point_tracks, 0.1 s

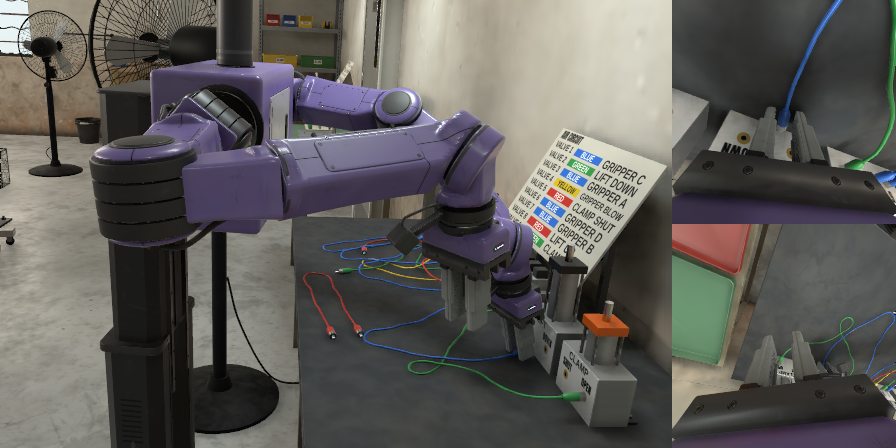R 161 110 776, 10 90 42, -64 -26 72, 23. L 326 218 1109, 23 89 40, -39 -29 87, 23. Base. Camera 541, 5 -95 -30
0: (463.7, 224.4, 0.726)
1: (479.1, 318.3, 0.760)
2: (451.6, 305.6, 0.791)
10: (511.2, 288.9, 1.062)
11: (511.2, 340.7, 1.128)
12: (527.0, 352.1, 1.091)
base: (0.000, 0.000, 0.000)

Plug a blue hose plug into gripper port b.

0: (463.6, 224.3, 0.726)
1: (479.0, 318.2, 0.760)
2: (451.6, 305.5, 0.791)
10: (511.1, 290.1, 1.062)
11: (511.1, 341.8, 1.129)
12: (526.9, 353.2, 1.091)
